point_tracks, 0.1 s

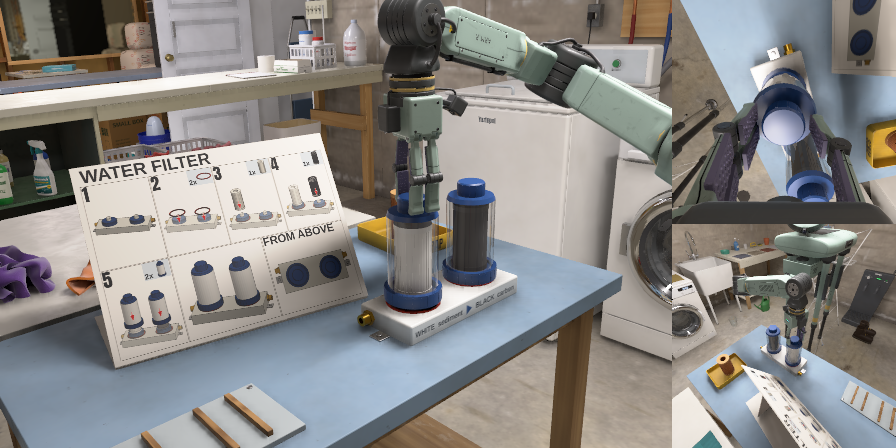R 113 -42 915, 5 95 32, -36 -28 89, 55. Camera 1264, -5 -95 -32
0: (411.1, 112.9, 0.877)
1: (424.3, 200.9, 0.881)
2: (400.1, 188.7, 0.949)

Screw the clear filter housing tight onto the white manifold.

0: (411.0, 112.6, 0.877)
1: (420.7, 198.9, 0.891)
2: (402.9, 189.9, 0.940)
